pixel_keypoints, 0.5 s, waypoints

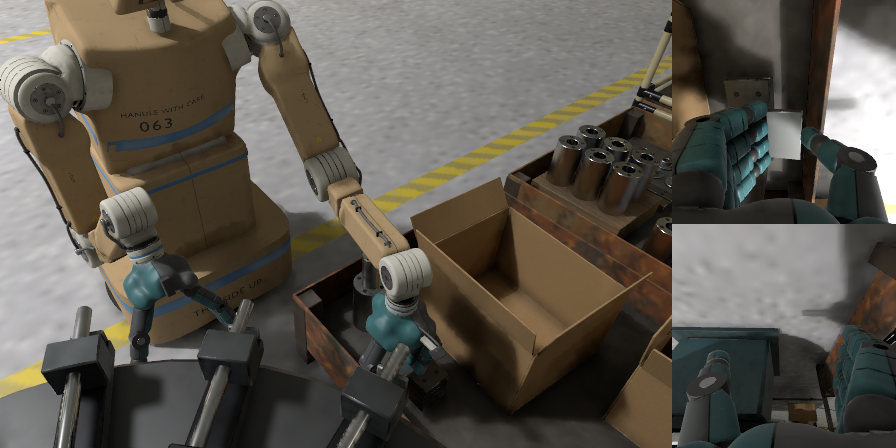R -281 222 955, 28 91 31, 80 -40 45, 156, tips 0 -96 181, 43 93 184, 14 93 184, -14 93 184, -43 93 184. L 120 282 1061, 0 75 66, -80 40 -45, 45, tips 0 37 180, 43 -34 184, 14 -34 184, -14 -34 184, -43 -34 184. Camera 1167, 0 -75 -66

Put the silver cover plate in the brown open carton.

R326592500 L570523424571617396591599393t500488497i500507499m500506499r500506499l500507499
